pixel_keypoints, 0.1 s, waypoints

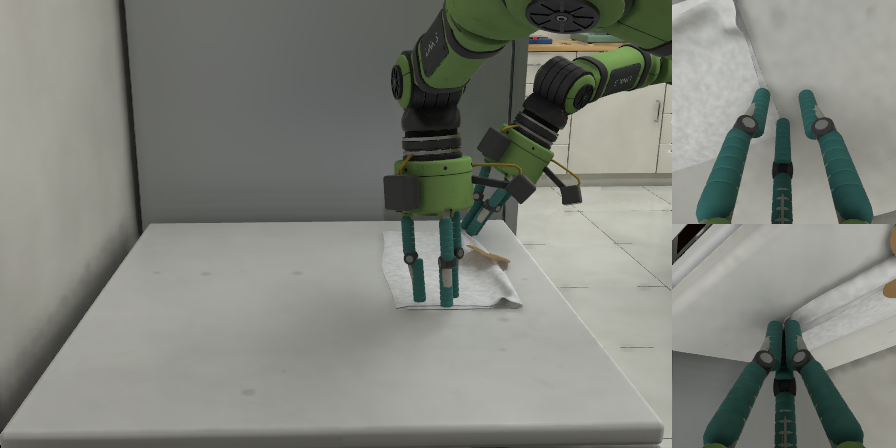R 195 2 1120, -50 83 25, 1 29 -96, 4. L 114 73 864, 7 99 15, 21 13 -97, 31. Camera 1199, 0 -96 -29

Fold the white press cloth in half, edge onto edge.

R682395500634498498636505502 L594452506608620507592605506
